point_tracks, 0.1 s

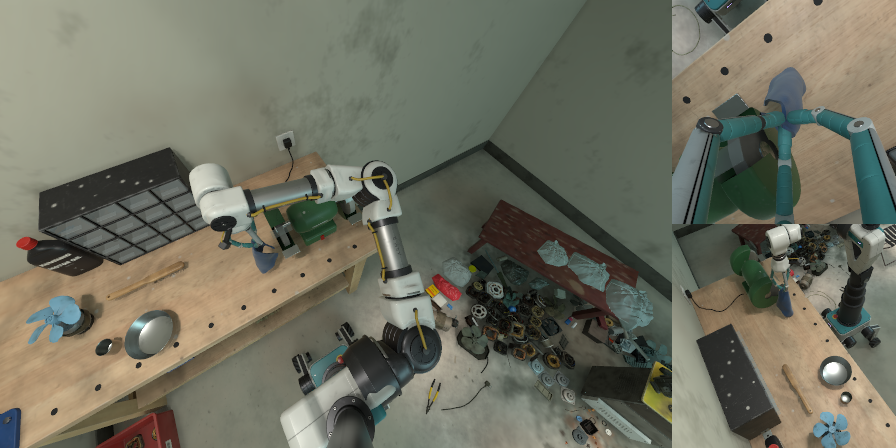R -260 63 756, 0 49 87, -83 -49 27, 3, tips 0 -5 200, 8 6 200, -7 5 200. Camera 1787, 0 -49 -87
0: (240.0, 224.5, 0.651)
1: (255.8, 244.5, 0.753)
2: (250.5, 240.8, 0.759)
3: (0.000, -0.005, 0.200)
4: (0.008, 0.006, 0.200)
5: (-0.007, 0.005, 0.200)

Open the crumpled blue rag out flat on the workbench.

0: (239.9, 224.6, 0.651)
1: (257.8, 245.9, 0.750)
2: (248.5, 239.5, 0.761)
3: (0.000, 0.015, 0.192)
4: (-0.015, -0.008, 0.189)
5: (0.015, -0.009, 0.189)
